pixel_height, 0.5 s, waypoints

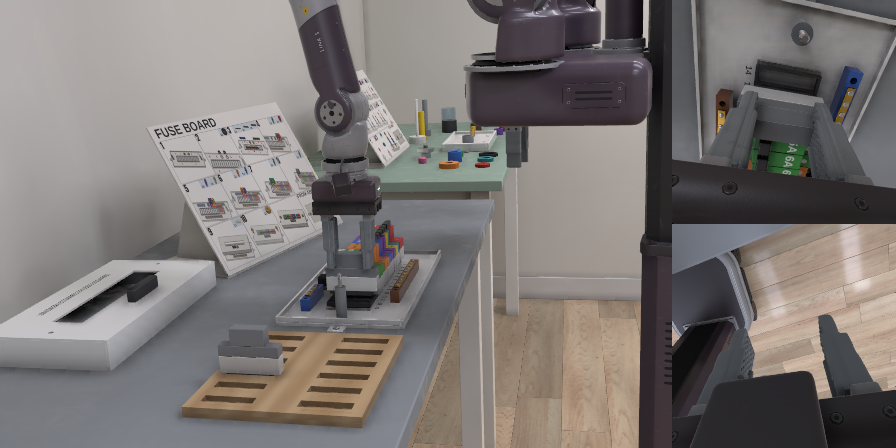R 355 296 1776, 0 100 0, 40 0 92, 58. L 1 348 1267, 0 100 0, -97 0 25, 44. Base. Camera 427, -1 22 97, 100 6 0

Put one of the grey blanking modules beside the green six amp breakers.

R517158131 L348261074500500500490 B500500500
